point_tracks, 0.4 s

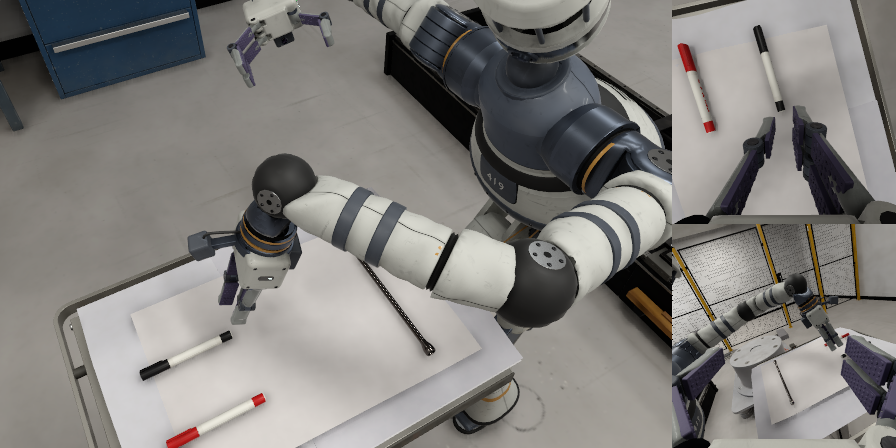R -71 -242 852, 23 76 -60, -93 36 10, 120. L -130 108 776, -33 64 69, -24 -77 60, 19. Camera 1512, -1 -67 -74
0: (272.5, 13.7, 0.924)
1: (330.5, 39.4, 0.845)
2: (243.0, 76.5, 0.859)
10: (259.0, 248.7, 0.693)
11: (235.7, 291.1, 0.788)
12: (239.8, 316.1, 0.764)

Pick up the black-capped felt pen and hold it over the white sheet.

0: (272.5, 13.6, 0.925)
1: (330.5, 39.3, 0.846)
2: (242.9, 76.4, 0.859)
10: (241.6, 267.5, 0.706)
11: (211.1, 310.2, 0.793)
12: (221.9, 334.1, 0.774)
